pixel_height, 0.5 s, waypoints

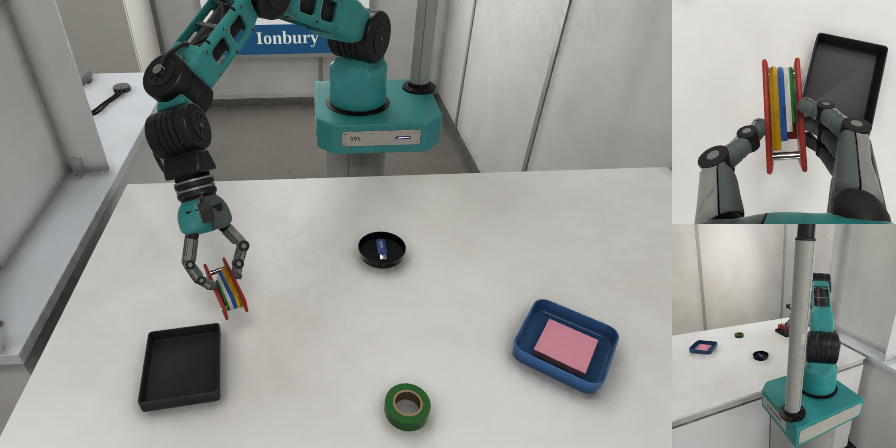R -179 536 566, 25 84 -49, -89 0 -45, 30, tips 0 -22 121, 19 20 122, 0 23 123, -19 22 123. Camera 635, 0 61 79, 100 0 0

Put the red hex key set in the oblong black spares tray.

R188315080499531500485t500522492i500491497m500483494r500485496
